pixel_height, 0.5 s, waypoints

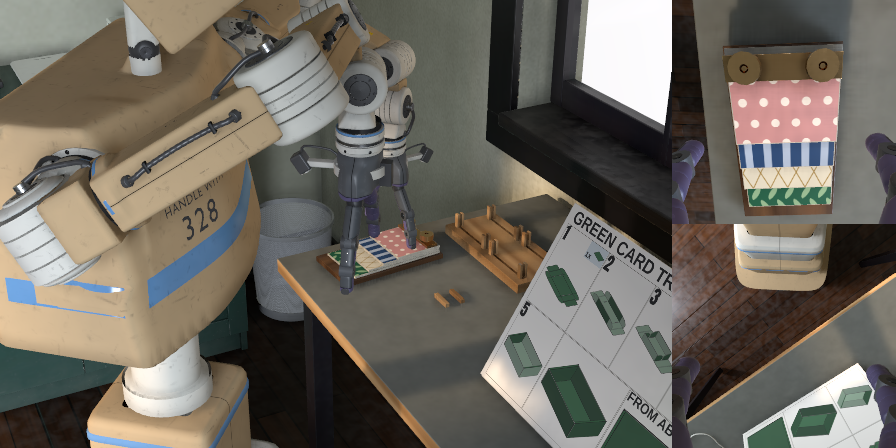R 18 702 1253, 0 100 0, 26 0 97, 126, tips 0 -74 146, 0 74 147. L 78 948 1798, 1 100 0, 49 0 -87, 126, tips 0 72 146, 0 -72 147. Base. Camera 1015, -1 46 89, 100 2 0

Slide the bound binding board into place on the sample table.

R360253314500500500500 L389223068500500501500t500500500i500500500 B500500500
